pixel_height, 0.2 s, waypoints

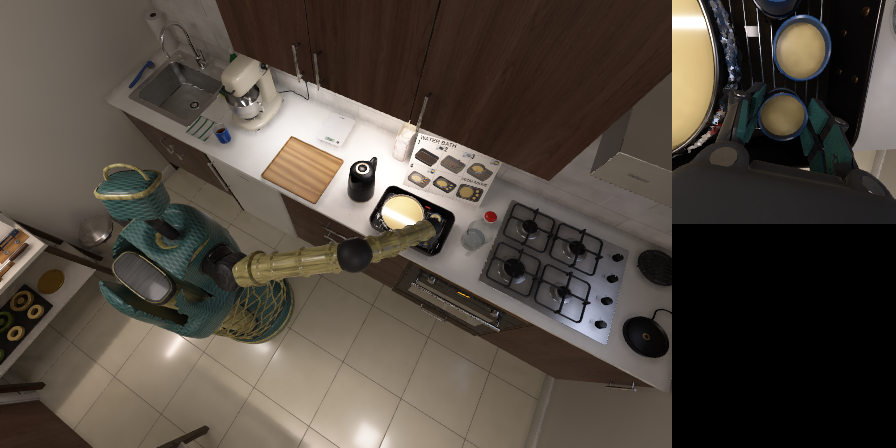R 394 1484 547, 14 98 12, 67 0 -74, 56. Base. Camera 1544, -3 92 40, 100 3 0

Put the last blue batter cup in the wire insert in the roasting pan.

R424239056500500500494 B500500500
